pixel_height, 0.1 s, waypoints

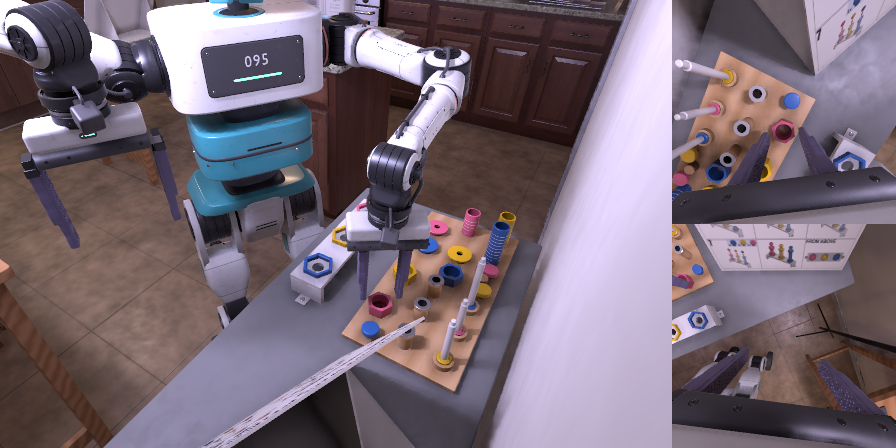R -308 379 478, 0 100 0, -89 0 -46, 128. L 81 567 517, 0 100 0, -100 0 -5, 54. Base. Camera 626, 0 62 78, 100 0 0

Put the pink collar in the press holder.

R125222247 L379291057499499500500 B500500500
